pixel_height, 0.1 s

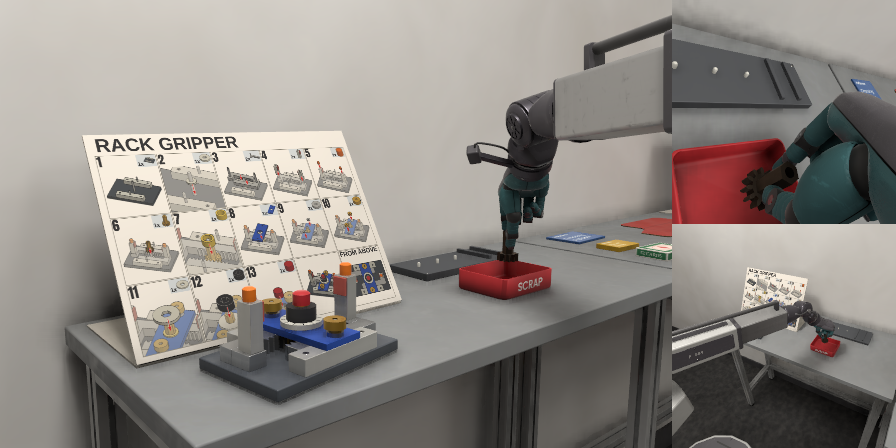R 287 194 1015, -1 100 3, 15 -3 99, 0, tips 15 38 121, 17 62 122, 7 33 70, -8 29 64, -17 31 56. Camera 280, 0 16 99, 100 1 0

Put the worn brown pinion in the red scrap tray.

R509239086500500500500t505528485i504471488m500500500r500500499l501500501
